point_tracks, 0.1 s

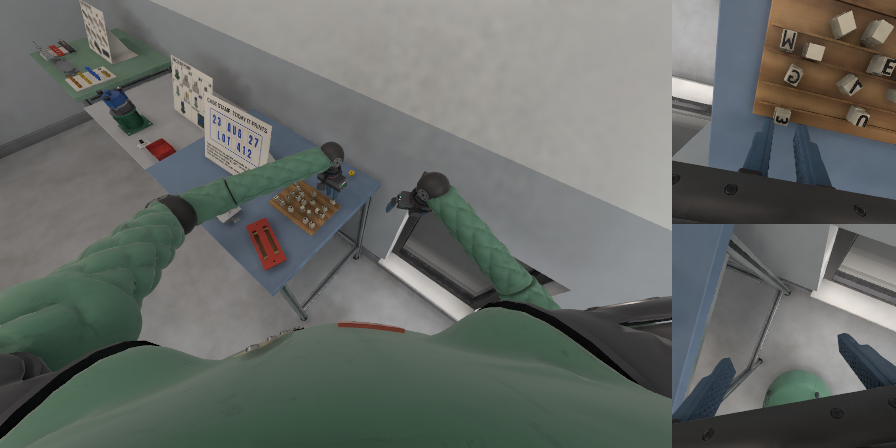R 254 -47 840, -11 27 96, 99 14 7, 110. L -16 -124 935, 0 52 85, -77 -54 33, 22. Base. Camera 797, 0 -52 -85
0: (417.5, 198.2, 0.725)
1: (386.0, 207.9, 0.835)
2: (419.5, 212.8, 0.844)
10: (330.7, 172.9, 0.833)
11: (327.3, 190.9, 0.942)
12: (335.0, 195.9, 0.928)
base: (0.000, 0.000, 0.000)

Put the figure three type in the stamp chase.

0: (417.3, 198.2, 0.724)
1: (385.7, 207.9, 0.834)
2: (419.3, 212.8, 0.844)
10: (331.9, 173.7, 0.836)
11: (328.4, 191.5, 0.946)
12: (336.2, 196.6, 0.932)
